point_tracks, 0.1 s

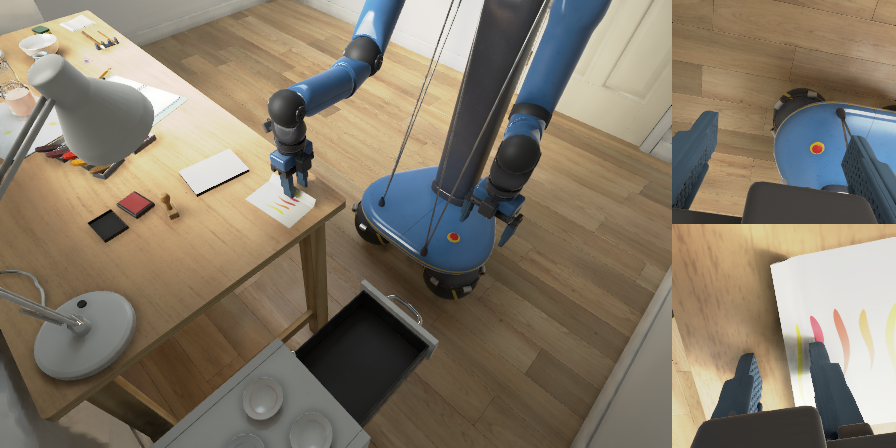R -100 -93 956, 0 64 77, -63 60 -50, 38. L 349 9 912, 0 64 77, -70 -55 46, 94. Camera 924, 0 -64 -77
0: (290.3, 147.5, 0.864)
1: (302.4, 179.3, 0.971)
2: (286.6, 192.2, 0.942)
10: (499.6, 191.0, 0.819)
11: (462.4, 213.7, 0.938)
12: (504.7, 240.5, 0.886)

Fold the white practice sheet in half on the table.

0: (290.0, 145.2, 0.859)
1: (302.2, 177.4, 0.966)
2: (286.3, 190.3, 0.937)
10: (499.5, 191.0, 0.819)
11: (462.3, 213.7, 0.938)
12: (504.6, 240.5, 0.886)
